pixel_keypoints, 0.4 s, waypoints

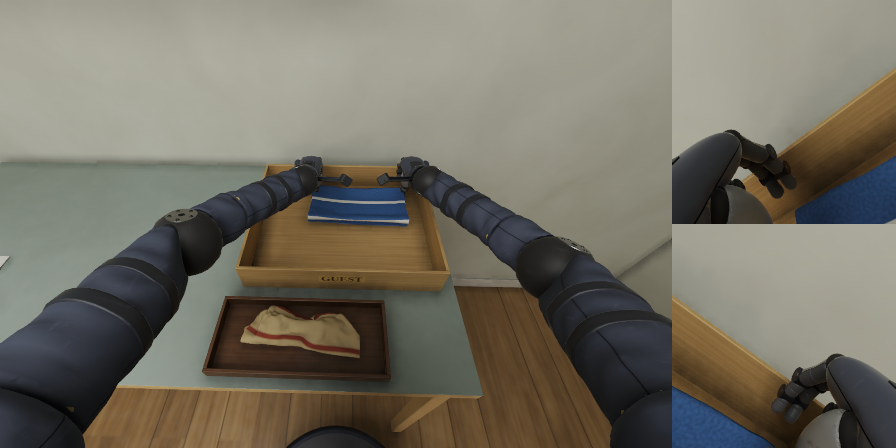R 203 -128 879, 1 34 94, 3 -94 34, 29, tips 15 25 125, 24 69 125, 6 69 125, -10 40 66, -22 39 60. L -59 -129 880, 1 34 94, -3 94 -34, 30, tips 15 -24 124, 24 -69 126, 6 -69 125, -10 -40 66, -21 -39 60. Base. Head 0 49. Camera 653, 0 -66 -75

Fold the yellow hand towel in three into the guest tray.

R579390446569441446569416454t500498500i500502500m500502500r500500500l500500500 L475389447478441447478415456t500502500i500498500m500498500r500500500l500500500 B500500500
